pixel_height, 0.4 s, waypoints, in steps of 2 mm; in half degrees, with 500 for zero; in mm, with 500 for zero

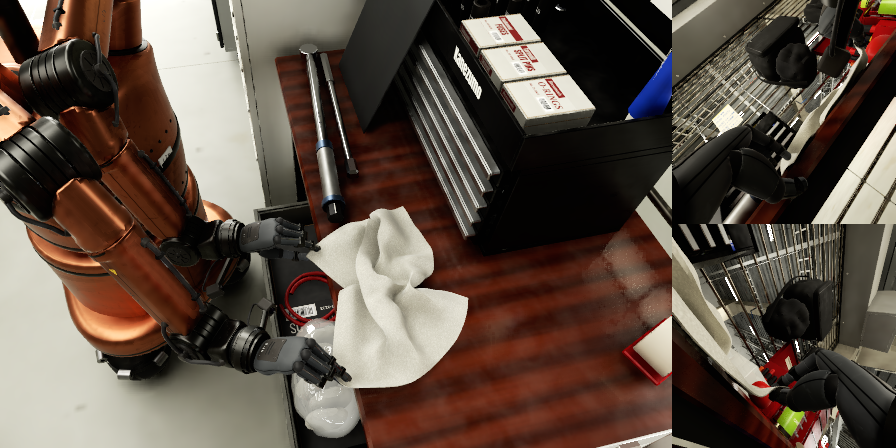R 14 665 240, 83 43 -35, 40 -90 -16, 0, tips 12 35 105, 15 43 106, 5 38 53, -8 36 47. L -38 703 468, 89 45 -1, -45 89 13, 17, tips 13 -18 105, 13 -58 105, 5 -37 62, -8 -33 56. Camera 1417, 1 80 60, 100 -1 0

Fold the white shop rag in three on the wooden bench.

R340376376500500499500t502515494i502484493m500500500r500499501 L310249360500500500488t500491500i500508500m500500500r500500500
